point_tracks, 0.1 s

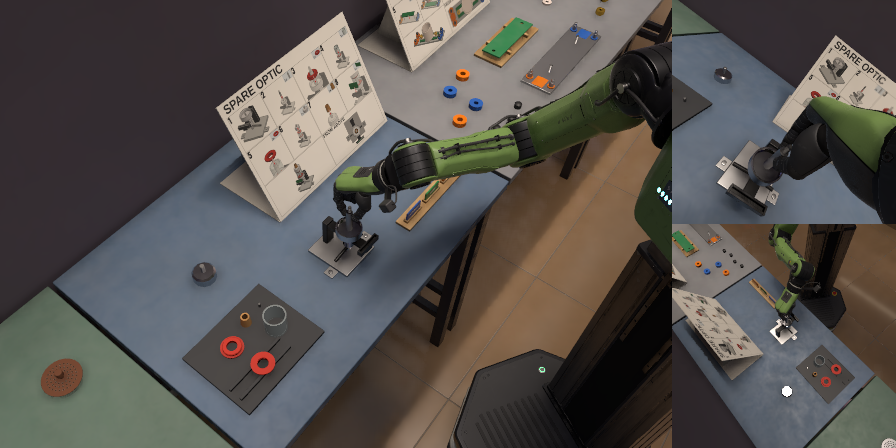R 29 -21 1294, -7 62 78, -84 -46 29, 1, tips 15 35 124, 16 59 125, 6 45 63, -10 43 56. Base. Camera 1157, 0 -61 -79
0: (354.4, 172.1, 1.200)
1: (353.6, 214.9, 1.291)
2: (344.6, 210.1, 1.297)
3: (0.015, 0.035, 0.124)
4: (0.016, 0.059, 0.125)
5: (0.006, 0.045, 0.063)
6: (-0.010, 0.043, 0.056)
base: (0.000, 0.000, 0.000)

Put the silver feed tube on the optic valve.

0: (354.4, 172.1, 1.200)
1: (353.3, 214.7, 1.291)
2: (345.0, 210.2, 1.297)
3: (0.017, 0.042, 0.122)
4: (0.017, 0.051, 0.123)
5: (0.006, 0.045, 0.064)
6: (-0.010, 0.043, 0.057)
